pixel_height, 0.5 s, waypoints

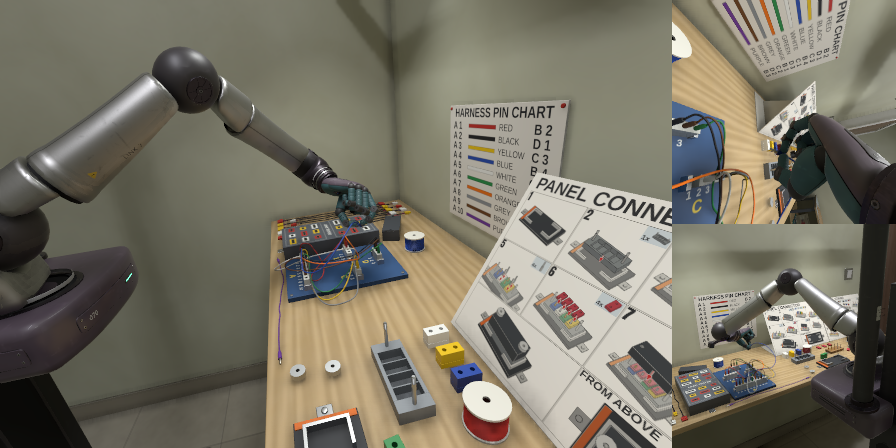R 23 261 659, 6 78 -63, 89 -32 -31, 0, tips 18 37 106, 21 53 108, 7 45 63, -10 43 56, -22 41 51. Base. Camera 405, -4 35 94, 99 12 0

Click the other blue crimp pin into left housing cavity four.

R342222137475467527500t501508496i499492495r501499501l501500501 B500500500
